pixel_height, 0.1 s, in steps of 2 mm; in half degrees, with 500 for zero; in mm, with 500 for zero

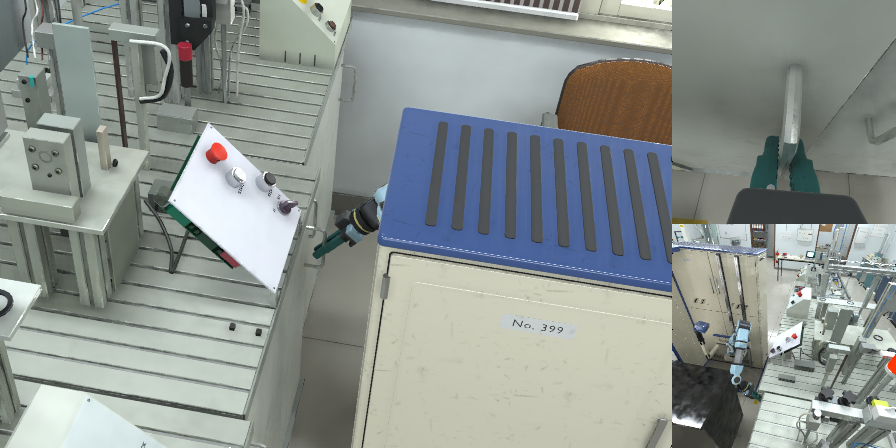R 53 1393 1550, -64 76 10, 16 0 99, 9. Camera 2044, 4 64 76, 100 -7 0

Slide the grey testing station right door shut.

R318250325500500500491
